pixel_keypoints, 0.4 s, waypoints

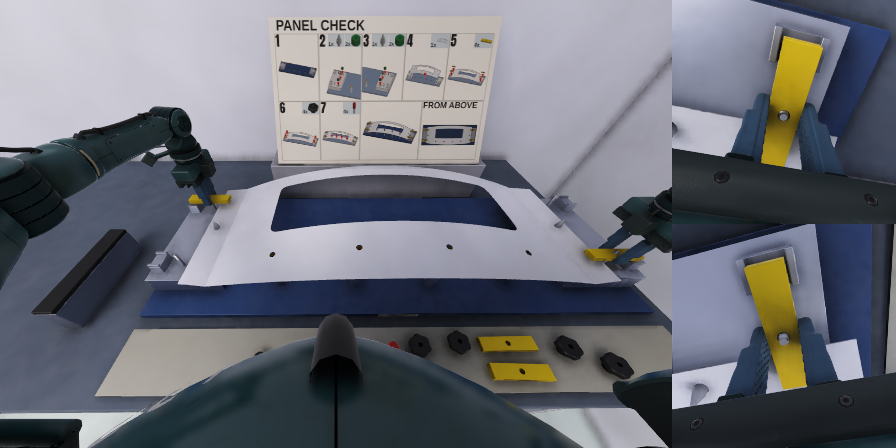R 630 66 508, 1 70 71, 1 71 -70, 26. L -360 -76 639, 0 70 72, -1 -72 70, 26. Base. Head 0 46. Camera 492, 0 -70 -72

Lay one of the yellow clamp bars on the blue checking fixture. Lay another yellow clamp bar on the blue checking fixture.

R829488507770539490778549525 L355407512377460497373466525 B499500500 E501498
